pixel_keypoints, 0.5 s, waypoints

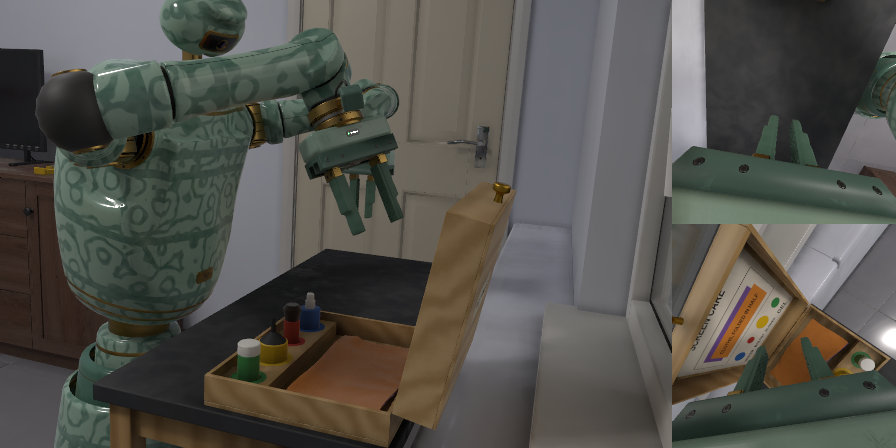R 49 -8 791, 35 93 -8, -85 29 -44, 47. L 50 -25 1245, -5 99 14, -94 -9 34, 18. Base. Camera 394, 5 -98 -19

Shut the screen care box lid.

R520327511585435516553455489 L527383522514470525534474524 B500500500
